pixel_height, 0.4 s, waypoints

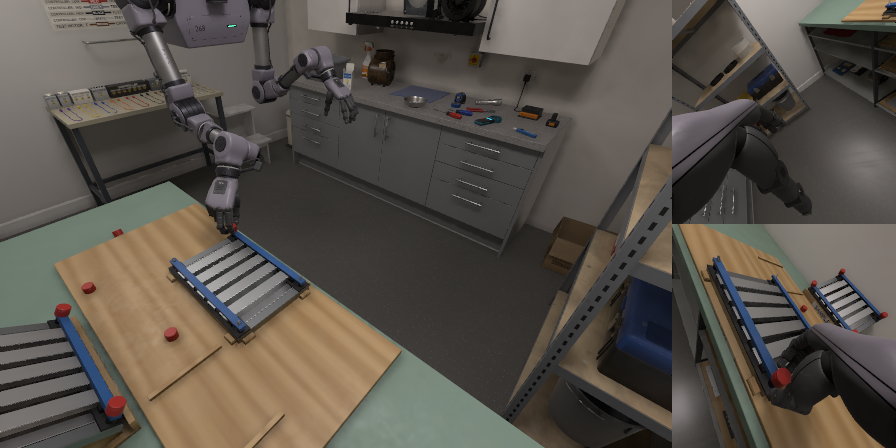R -287 566 749, 0 100 0, -13 0 -99, 30, tips 15 24 124, 23 70 125, 5 70 125, -12 42 60, -27 38 55. L 12 421 1278, 0 100 0, -75 0 66, 96, tips 15 12 123, 26 -105 124, 5 -106 125, -16 -106 122, -40 -102 103. Base. Camera 634, 1 60 80, 100 -2 0

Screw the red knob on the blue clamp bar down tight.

R231225069500396500501t500500500i500500500m500500500r500499506l500499504 L336116214500500500500 B500500500
